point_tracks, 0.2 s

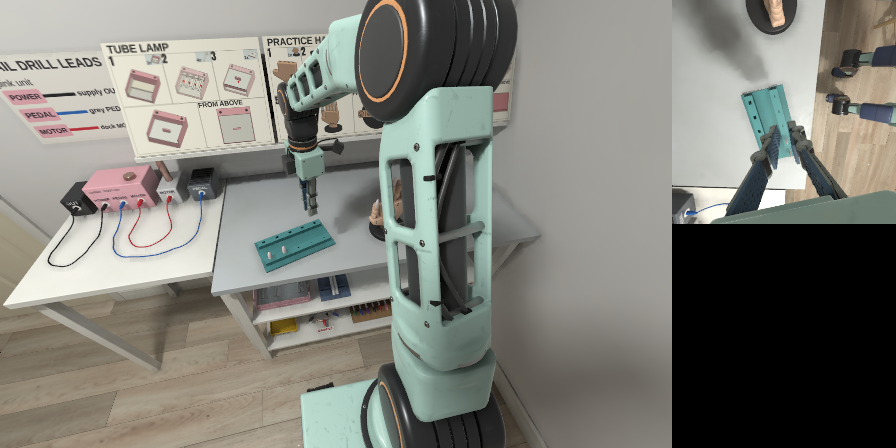R -72 -49 700, 1 70 72, 49 62 -61, 17. Camera 662, 0 -69 -72
0: (304.9, 168.0, 0.614)
1: (306.1, 201.3, 0.711)
2: (311.8, 209.1, 0.689)

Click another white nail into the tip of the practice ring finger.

0: (290.0, 182.7, 0.628)
1: (292.9, 213.3, 0.725)
2: (297.9, 221.4, 0.703)
